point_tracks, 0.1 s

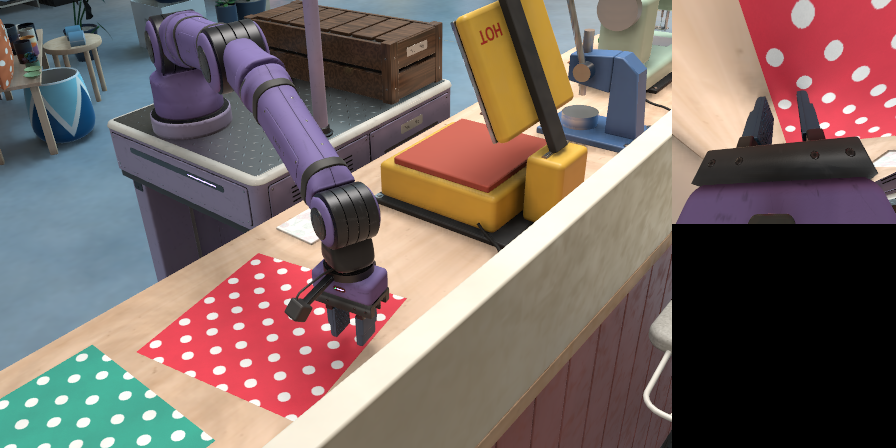R 25 149 1012, 7 85 52, -85 -23 48, 32. Camera 680, -7 -86 -51
0: (347.4, 257.5, 0.950)
1: (367.6, 331.7, 1.000)
2: (336.8, 320.9, 1.025)

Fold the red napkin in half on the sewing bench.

0: (355.5, 267.5, 0.952)
1: (375.6, 341.2, 1.001)
2: (344.6, 330.4, 1.026)
